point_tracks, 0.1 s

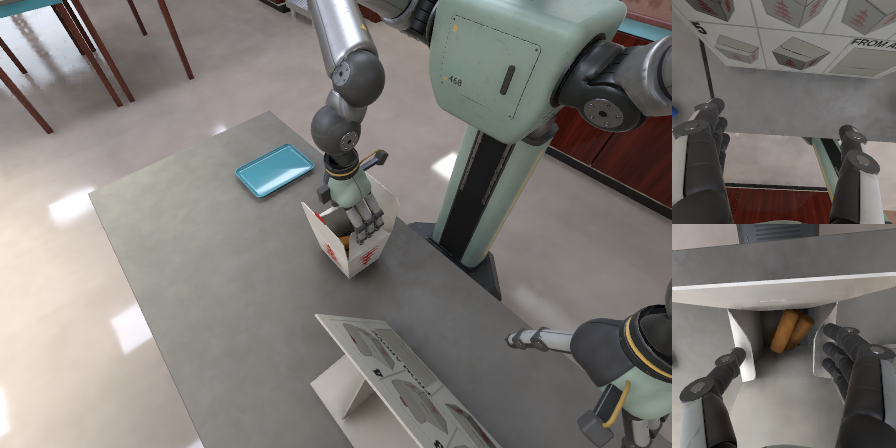R 31 -17 712, 14 55 83, 62 60 -50, 90, tips 0 -55 146, 23 52 147, 0 53 147, -23 54 147. L 288 200 416, 4 61 79, -62 -60 50, 126, tips 0 76 145, 23 -74 147, 0 -74 147, -23 -74 147. Base. Camera 1531, -4 -62 -79
0: (343.4, 177.2, 0.613)
1: (333.7, 199.9, 0.740)
2: (367.6, 230.9, 0.685)
3: (0.000, -0.055, 0.146)
4: (0.023, 0.052, 0.147)
5: (0.000, 0.053, 0.147)
6: (-0.023, 0.054, 0.147)
10: (634.1, 356.9, 0.321)
11: (516.9, 340.2, 0.452)
12: (633.3, 441.4, 0.379)
13: (0.000, 0.076, 0.145)
14: (0.023, -0.074, 0.147)
15: (0.000, -0.074, 0.147)
16: (-0.023, -0.074, 0.147)
base: (0.000, 0.000, 0.000)

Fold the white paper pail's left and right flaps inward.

0: (343.4, 177.3, 0.613)
1: (334.5, 200.6, 0.739)
2: (366.7, 230.2, 0.686)
3: (0.000, -0.051, 0.146)
4: (0.023, 0.051, 0.147)
5: (0.000, 0.052, 0.147)
6: (-0.023, 0.050, 0.147)
10: (634.1, 357.0, 0.321)
11: (516.9, 340.3, 0.452)
12: (633.5, 441.6, 0.379)
